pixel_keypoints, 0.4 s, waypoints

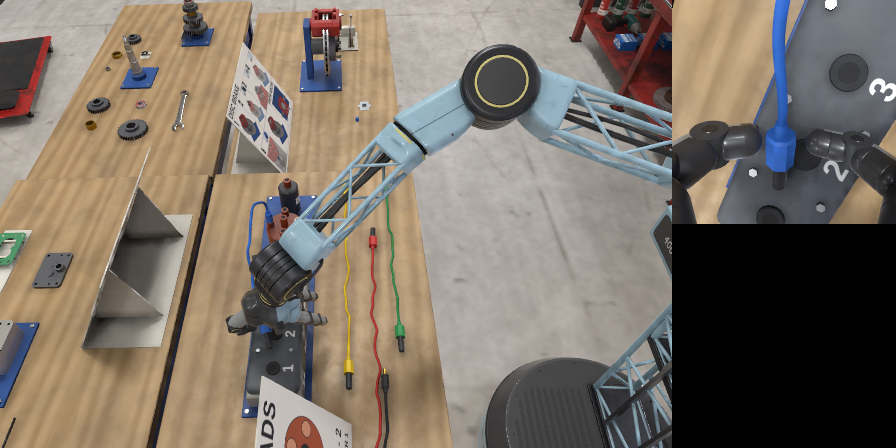R -157 220 1081, -22 50 84, 92 -18 35, 33, tips 0 -29 158, 30 122 159, 0 27 160, -30 125 157. Camera 1928, -3 -64 -77

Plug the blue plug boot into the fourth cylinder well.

R434618500419651502437644498t500505500i500503497m500492500r500500500
